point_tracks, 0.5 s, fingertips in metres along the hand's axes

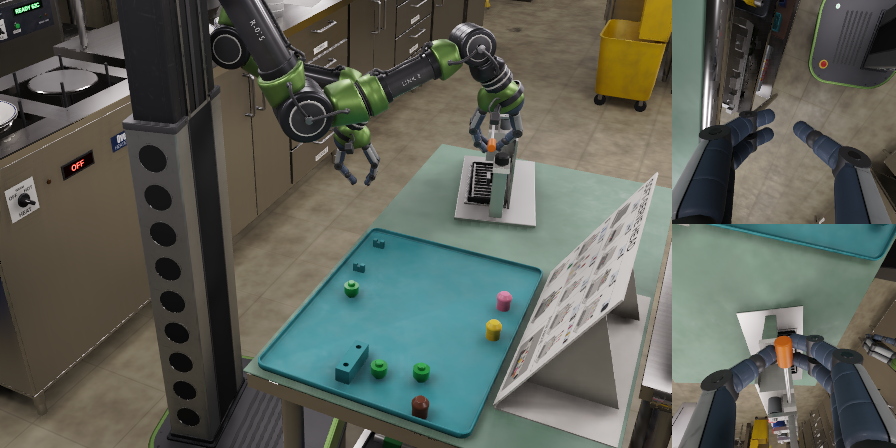R 325 -167 1565, 0 72 69, -98 -15 15, 11, tips 0 -14 144, 12 13 146, -12 14 146. L 61 -114 1870, 19 86 47, -96 7 27, 20, tips 0 19 145, 12 -18 147, -12 -18 147. Base. Camera 1772, 0 -86 -51
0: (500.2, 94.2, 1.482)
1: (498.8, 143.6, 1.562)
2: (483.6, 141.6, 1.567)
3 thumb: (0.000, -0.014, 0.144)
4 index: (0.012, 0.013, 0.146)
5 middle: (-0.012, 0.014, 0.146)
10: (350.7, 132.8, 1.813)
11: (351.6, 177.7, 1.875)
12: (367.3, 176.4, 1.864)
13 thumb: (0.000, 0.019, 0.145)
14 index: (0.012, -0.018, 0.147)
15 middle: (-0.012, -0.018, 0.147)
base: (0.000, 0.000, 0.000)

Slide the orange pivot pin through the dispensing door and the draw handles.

0: (500.3, 91.5, 1.494)
1: (496.3, 140.3, 1.576)
2: (486.4, 139.0, 1.579)
3 thumb: (0.000, 0.005, 0.135)
4 index: (0.012, -0.005, 0.138)
5 middle: (-0.012, -0.003, 0.138)
10: (350.7, 132.8, 1.813)
11: (351.5, 177.7, 1.875)
12: (367.4, 176.4, 1.864)
